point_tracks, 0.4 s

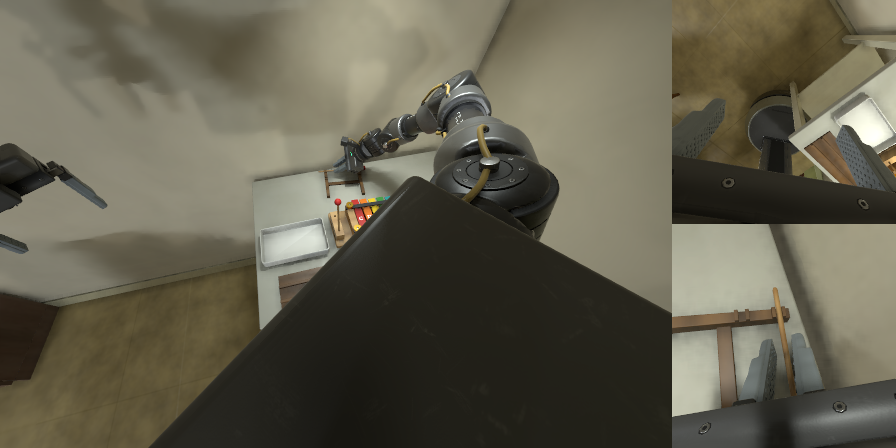R 3 -232 927, -67 25 70, -11 -97 23, 17. L -473 -3 383, 0 54 84, 66 -63 41, 110. Base. Head -49 57. Camera 694, 0 -54 -84
0: (357.2, 153.4, 0.843)
1: (336.3, 171.0, 0.923)
2: (335.3, 162.8, 0.931)
10: (-41.0, 168.9, 0.282)
11: (99.6, 198.7, 0.409)
12: (10.8, 246.8, 0.356)
base: (0.000, 0.000, 0.000)
head: (-0.851, 1.001)

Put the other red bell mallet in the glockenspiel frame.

0: (356.9, 155.2, 0.855)
1: (336.3, 172.4, 0.935)
2: (335.3, 164.3, 0.944)
10: (-41.2, 169.0, 0.281)
11: (99.5, 198.7, 0.409)
12: (10.7, 246.9, 0.356)
head: (-0.849, 1.001)
